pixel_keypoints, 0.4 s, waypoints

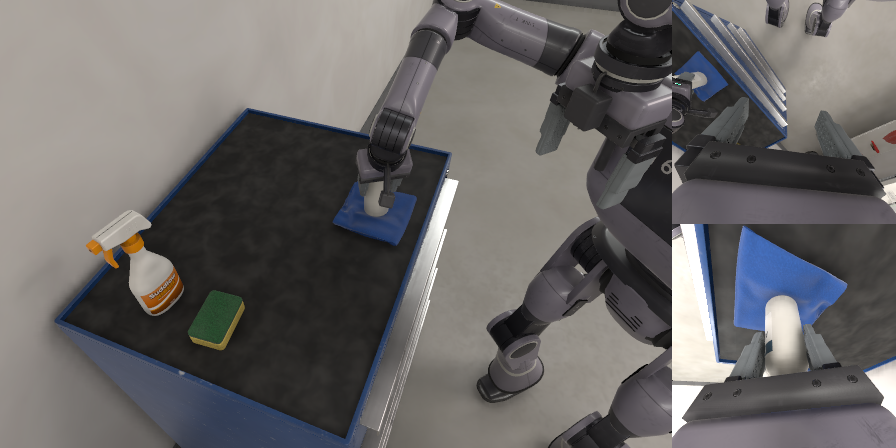R 86 -79 922, -3 34 94, -99 14 -8, 53. L 292 -67 538, 3 66 75, 39 68 -62, 94. Camera 1595, -3 -66 -75

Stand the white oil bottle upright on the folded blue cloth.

R548405507555442506525449506 L785282499
